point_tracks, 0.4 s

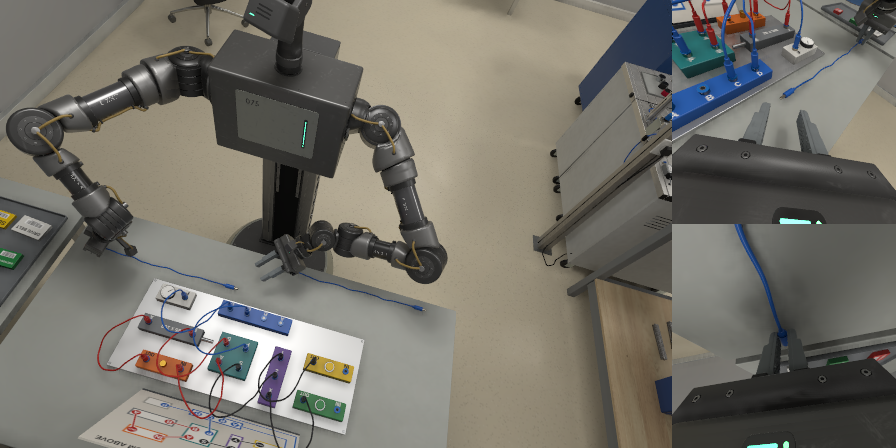R -711 63 1197, -61 33 72, -23 80 -56, 12. L -218 138 1190, -86 50 12, -41 -80 44, 39. Base. Camera 1986, 16 -54 -83
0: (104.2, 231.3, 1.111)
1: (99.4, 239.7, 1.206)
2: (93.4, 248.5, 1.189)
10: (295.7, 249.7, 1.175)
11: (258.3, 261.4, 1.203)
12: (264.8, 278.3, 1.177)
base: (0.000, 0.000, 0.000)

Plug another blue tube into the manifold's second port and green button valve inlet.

0: (107.2, 220.8, 1.052)
1: (110.5, 236.3, 1.153)
2: (106.5, 242.2, 1.142)
10: (295.8, 249.6, 1.175)
11: (258.4, 261.3, 1.203)
12: (264.8, 278.1, 1.177)
